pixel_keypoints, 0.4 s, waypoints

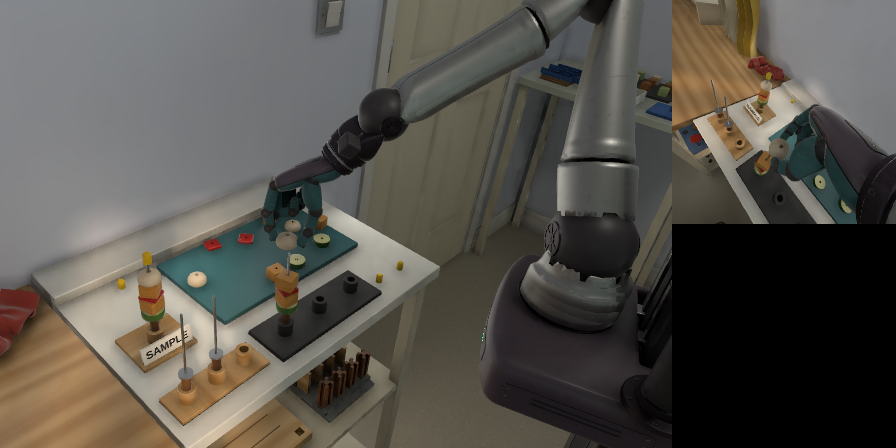R -76 18 888, -16 95 28, -97 -21 15, 18, tips 15 24 125, 15 68 125, 6 45 64, -10 41 58, -22 41 52. Camera 710, 9 -83 -55

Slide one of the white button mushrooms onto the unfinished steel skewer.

R464419499459533501445529498t500507498i501493499m500500500r501499501l500500500
